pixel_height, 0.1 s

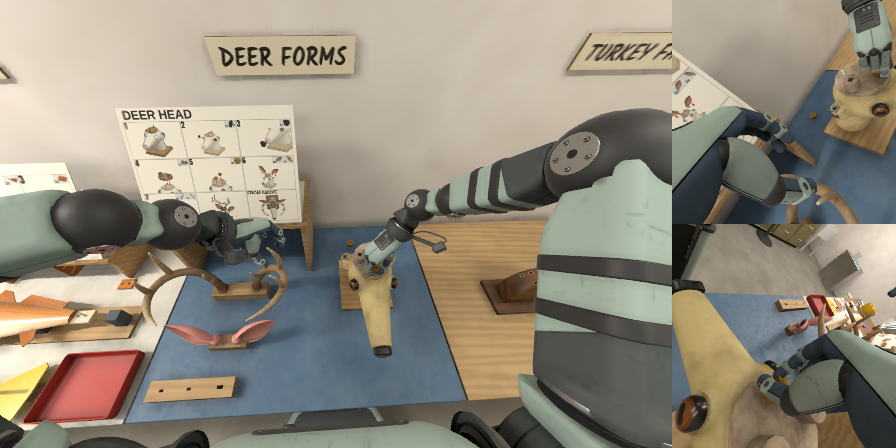R 105 512 298, 0 100 -1, -89 0 -46, 0, tips 24 34 101, 13 52 104, 5 38 53, -8 37 47. L -136 397 273, 24 97 -9, -38 0 -93, 41, tips 13 -13 105, 20 -66 105, 5 -66 105, -8 -34 55. Base. Head -3 48. Camera 749, 0 75 67, 100 0 0

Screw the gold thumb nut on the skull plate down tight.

R375267238501508500500t492510496i503484494m500500500r500500500 L271251352500500500500t500500500i500500500m500500500r500500500 B500500500
